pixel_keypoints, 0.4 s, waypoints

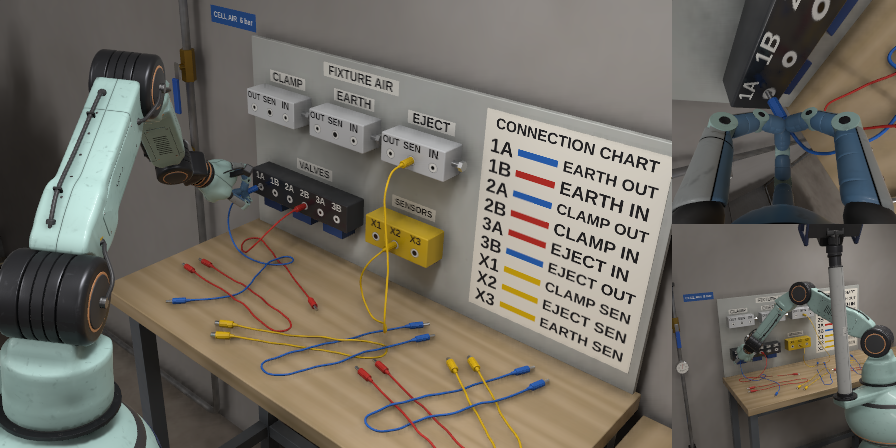R -207 -71 1769, 48 22 85, -38 92 -2, 1, tips 0 -7 131, 8 5 132, -8 3 133. Base. Camera 880, 0 -89 -46

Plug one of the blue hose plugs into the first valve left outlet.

R376431497410448497407456497t500504497i492495494m511496492 B500500500
